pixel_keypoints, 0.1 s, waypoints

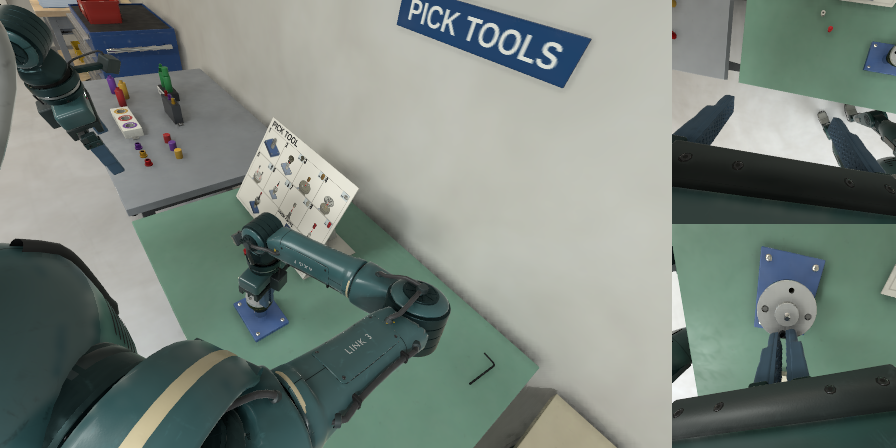R -157 169 744, -12 73 67, 47 -56 68, 7. L -435 -147 628, -2 51 86, 54 73 -42, 110. Base. Camera 747, 11 -73 -68

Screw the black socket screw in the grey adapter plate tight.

R426561496423612505433610489 L229304500 B500500500
